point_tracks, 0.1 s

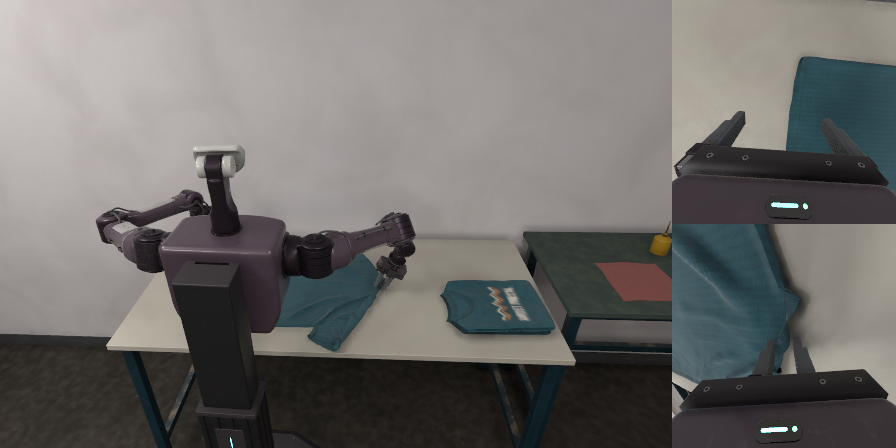R 179 246 1762, -40 78 48, 92 38 14, 25. L -498 95 1822, 5 62 79, 100 3 -9, 110. Base. Camera 1123, -3 -87 -50
0: (393.4, 262.3, 1.704)
1: (374.5, 282.2, 1.759)
2: (384.7, 286.3, 1.765)
10: (206.8, 228.4, 1.728)
11: (230.3, 246.5, 1.816)
12: (199.9, 245.4, 1.828)
base: (0.000, 0.000, 0.000)

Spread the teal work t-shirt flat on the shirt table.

0: (394.2, 262.3, 1.703)
1: (375.3, 282.3, 1.758)
2: (385.5, 286.3, 1.765)
